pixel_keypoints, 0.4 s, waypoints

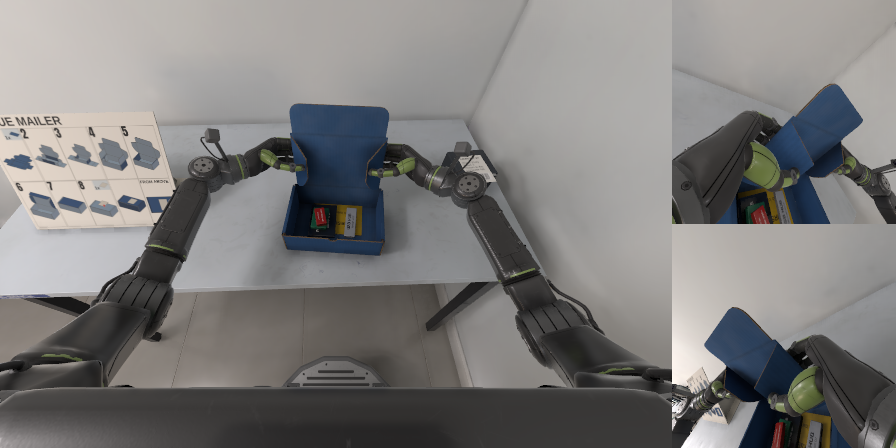R 92 -151 635, -98 8 16, 3 -82 57, 47, tips 15 16 124, 21 77 125, 4 77 125, -13 75 122, -28 76 109. L -84 -162 643, 97 21 7, -14 81 -56, 45, tips 16 -17 124, 21 -76 126, 4 -78 126, -13 -75 121, -28 -77 109. Base. Head 0 55. Camera 1419, 0 -57 -82

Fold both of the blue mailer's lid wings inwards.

R584396506534414517533397496t500509500i500495500m500498500r500497500l500498500 L421383503467409513470392494t500493499i500505499m500504500r500505500l500505500
